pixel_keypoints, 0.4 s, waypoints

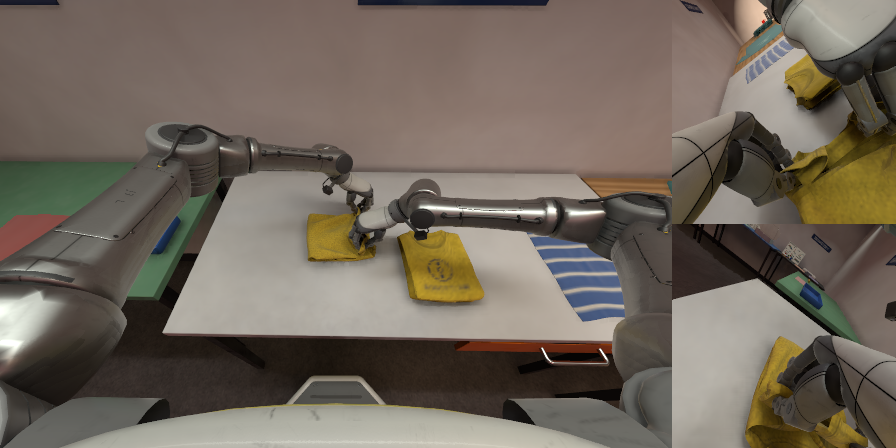R 86 64 706, -10 63 77, -99 -11 -4, 0, tips 18 46 132, 25 62 135, 6 63 135, -11 58 131. L 77 -46 797, 0 64 77, -100 4 -3, 0, tips 18 -46 132, 25 -62 135, 6 -62 135, -11 -57 132. Base. Head 0 50. Camera 1460, 0 -64 -77

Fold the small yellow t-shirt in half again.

R536498521529535518525534519t501512495i499491497m500494498r500500500 L525446520519484518525484518t501486494i498511496m500505498r500500500 B500500500
